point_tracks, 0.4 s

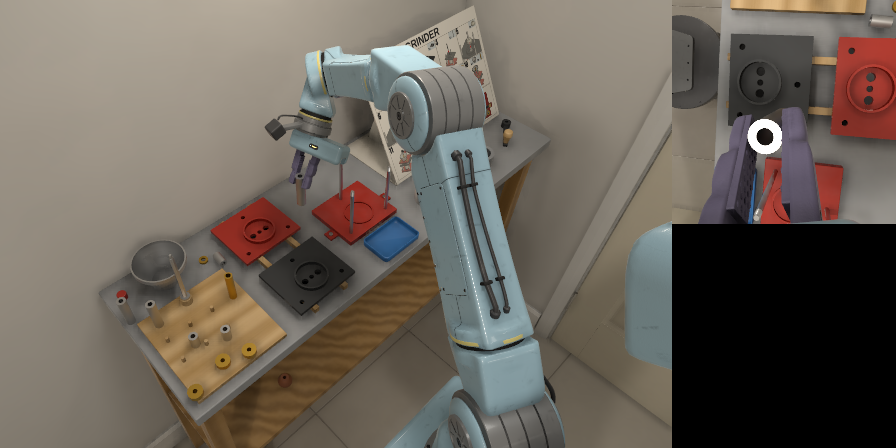R -72 -85 984, -30 91 29, -85 -39 35, 16. Base. Camera 1705, 0 -67 -74
0: (315.1, 114.0, 0.949)
1: (304.2, 180.4, 0.977)
2: (288.0, 173.3, 0.990)
base: (0.000, 0.000, 0.000)

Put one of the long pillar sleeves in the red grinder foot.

0: (358.1, 100.8, 0.986)
1: (343.1, 163.7, 1.017)
2: (334.0, 159.9, 1.024)
